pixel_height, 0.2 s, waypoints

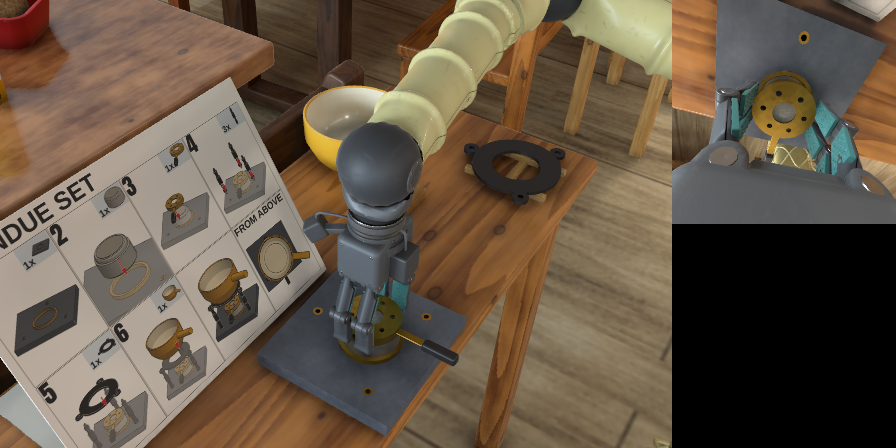R 44 702 624, 0 100 0, 56 0 83, 71. Camera 770, 0 66 75, 100 0 0

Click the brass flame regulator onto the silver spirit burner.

R371312071500500500490
